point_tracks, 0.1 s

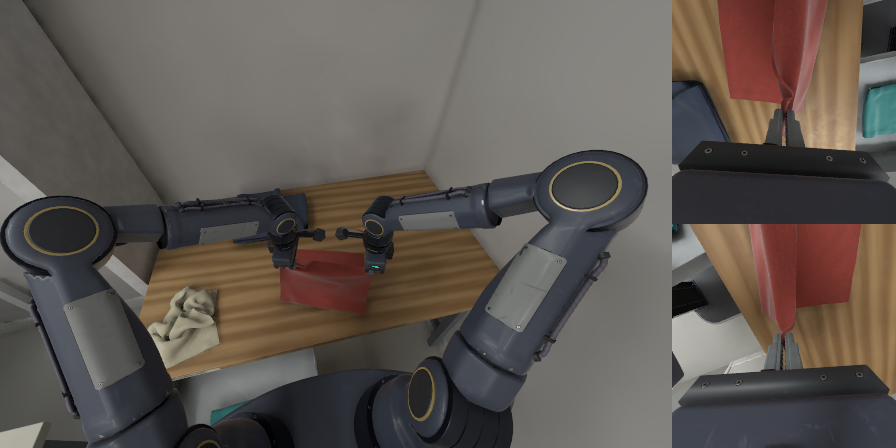R 98 126 715, 0 64 77, 8 -76 64, 4. L -125 111 726, 1 59 81, -8 81 -58, 4. Base. Head -12 48. Camera 1602, 0 -67 -74
0: (375.1, 243.0, 0.623)
1: (369.9, 271.5, 0.707)
2: (369.8, 264.1, 0.722)
10: (284.2, 239.6, 0.628)
11: (290.6, 265.7, 0.719)
12: (292.1, 258.1, 0.733)
base: (0.000, 0.000, 0.000)
head: (-0.210, 0.838)

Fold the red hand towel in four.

0: (372.6, 236.4, 0.656)
1: (368.1, 267.1, 0.733)
2: (367.9, 259.7, 0.751)
10: (285.8, 235.2, 0.655)
11: (291.7, 261.6, 0.744)
12: (293.0, 254.9, 0.758)
head: (-0.211, 0.840)
